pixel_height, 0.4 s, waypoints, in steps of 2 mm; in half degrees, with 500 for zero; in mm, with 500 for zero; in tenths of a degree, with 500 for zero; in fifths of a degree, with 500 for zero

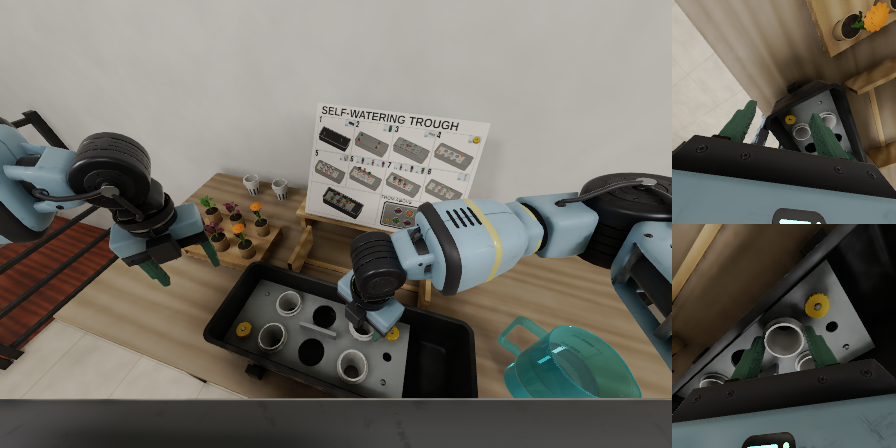R 57 497 202, 0 100 0, 70 0 -72, 56. L -264 372 250, 0 100 0, 87 0 48, 74. Base. Head 0 46. Camera 1413, 0 72 70, 100 0 0

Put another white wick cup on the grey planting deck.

R363325451500500500490 L189267520
